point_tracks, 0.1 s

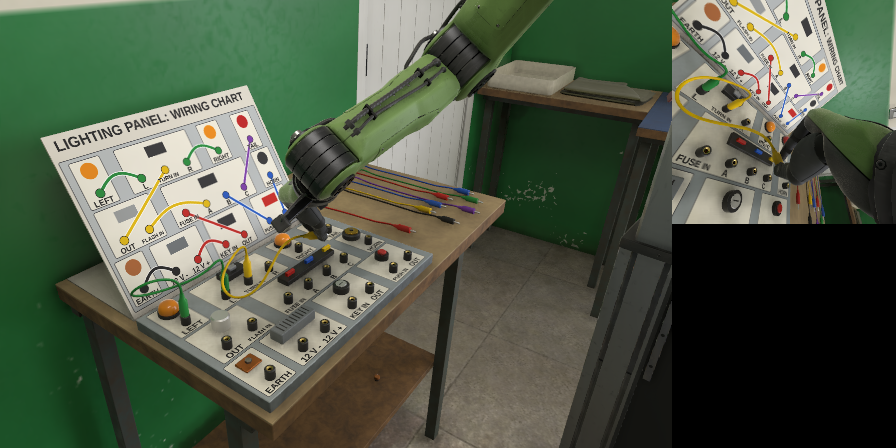R -30 11 824, 32 62 71, -60 -45 66, 0, tips 15 37 124, 17 58 125, 7 45 63, -10 43 56. Camera 1332, 1 -88 -47
0: (287.5, 178.0, 0.738)
1: (320.0, 233.0, 0.817)
2: (312.7, 227.1, 0.830)
3: (0.015, 0.037, 0.124)
4: (0.017, 0.058, 0.125)
5: (0.007, 0.045, 0.063)
6: (-0.010, 0.043, 0.056)

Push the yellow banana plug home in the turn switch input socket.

0: (279.4, 161.8, 0.715)
1: (304.7, 222.6, 0.796)
2: (296.3, 217.0, 0.808)
3: (0.019, 0.064, 0.112)
4: (0.021, 0.032, 0.112)
